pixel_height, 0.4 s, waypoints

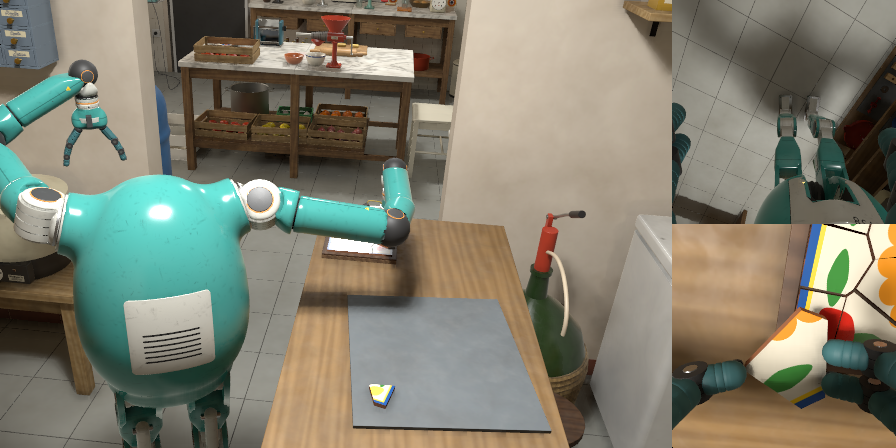R 196 924 1674, 0 100 -1, -11 1 99, 46, tips 0 -32 130, 12 31 131, -12 31 131. L -642 679 1655, 0 100 0, 95 0 32, 126, tips 0 75 145, 12 -74 147, -12 -74 147. Base. Camera 993, 2 46 89, 100 -4 0

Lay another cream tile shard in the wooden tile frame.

R376224063501442500485t500509497i500492498m500492498 L094157314500500500500 B500500500
